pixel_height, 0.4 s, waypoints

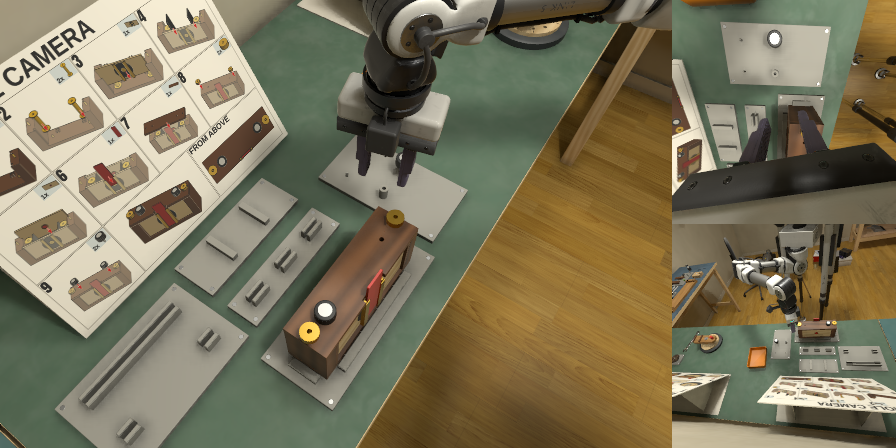R 63 508 400, -1 100 -1, 94 0 -33, 39. Camera 636, 1 85 53, 100 -1 0

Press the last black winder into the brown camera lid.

R404129123500500500500
